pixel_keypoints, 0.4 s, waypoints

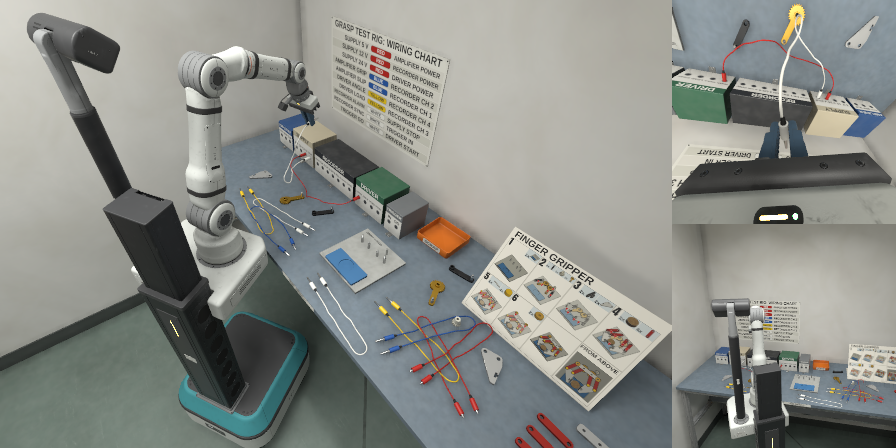R -99 -391 1403, 19 50 84, -80 -41 43, 12. Base. Camera 1015, 1 -73 -68

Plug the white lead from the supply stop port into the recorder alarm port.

R476366558486400553483397550 B500500500
